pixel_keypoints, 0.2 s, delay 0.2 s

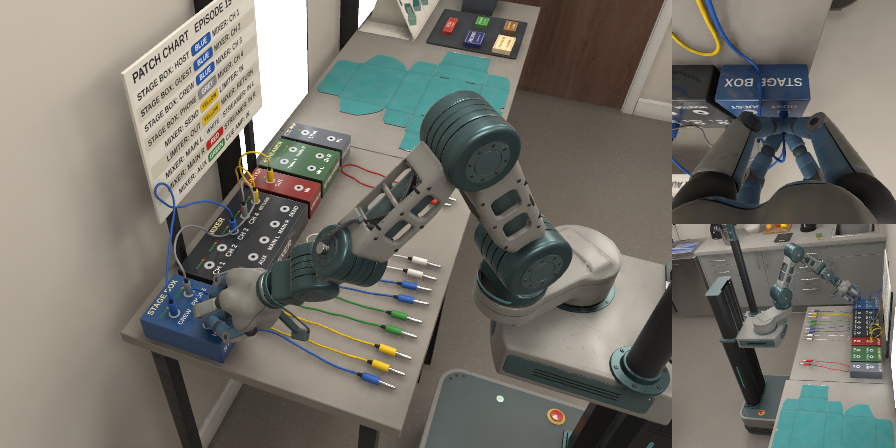R -209 154 1027, -69 33 65, -70 -5 -71, 5, tips 0 -9 156, 9 0 157, 0 15 157, -15 0 157. Base. Camera 1758, 2 -73 -68

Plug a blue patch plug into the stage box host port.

R418604496381631495372632498t500506497i490500495m500489495r511500495 B500500500
